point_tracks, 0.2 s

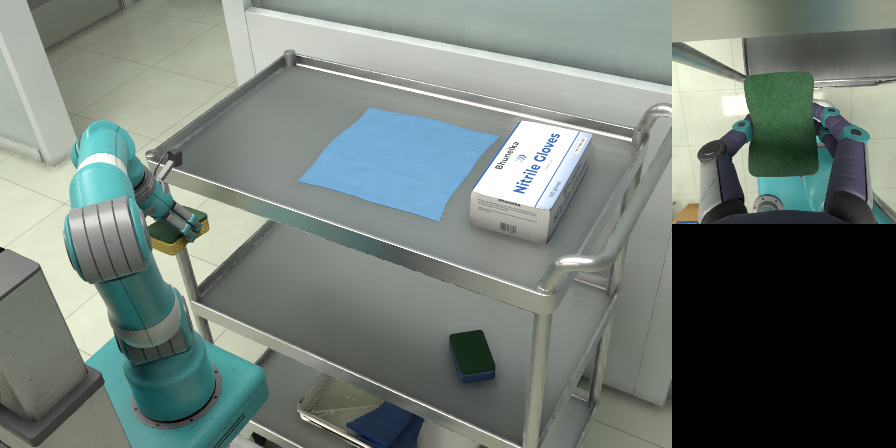R -265 5 1291, 31 48 82, 83 29 -48, 48, tips 0 -32 122, 10 30 123, -10 30 123. Camera 1604, -10 -77 -63
0: (140.6, 189.0, 1.193)
1: (163.0, 220.0, 1.308)
2: (192.4, 231.7, 1.275)
3: (0.000, -0.032, 0.122)
4: (0.010, 0.030, 0.123)
5: (-0.010, 0.030, 0.123)

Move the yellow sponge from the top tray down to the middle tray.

0: (143.9, 199.2, 1.205)
1: (168.9, 230.3, 1.316)
2: (191.5, 239.5, 1.291)
3: (0.000, -0.028, 0.122)
4: (0.010, 0.026, 0.123)
5: (-0.010, 0.026, 0.123)
